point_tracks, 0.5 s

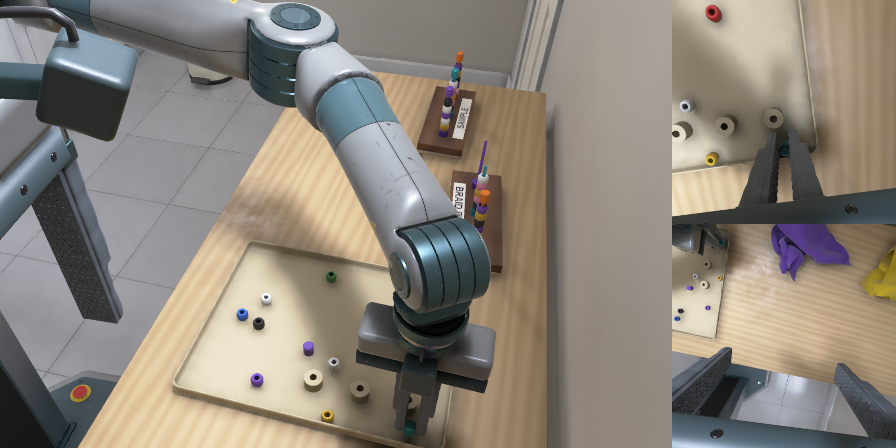R -161 96 319, 0 74 68, -18 66 -72, 128. L 88 225 681, 0 74 68, 96 19 -20, 13. Base. Camera 655, 0 -74 -68
0: (-64.1, 241.8, 0.238)
1: (101.2, 297.1, 0.373)
2: (-54.0, 545.5, 0.265)
10: (421.5, 357.5, 0.599)
11: (424.9, 421.5, 0.677)
12: (396.9, 414.4, 0.684)
base: (0.000, 0.000, 0.000)

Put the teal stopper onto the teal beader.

0: (-63.5, 240.1, 0.238)
1: (101.2, 296.0, 0.373)
2: (-53.8, 543.6, 0.266)
10: (448.9, 253.0, 0.627)
11: (443.8, 325.0, 0.706)
12: (427.2, 321.3, 0.710)
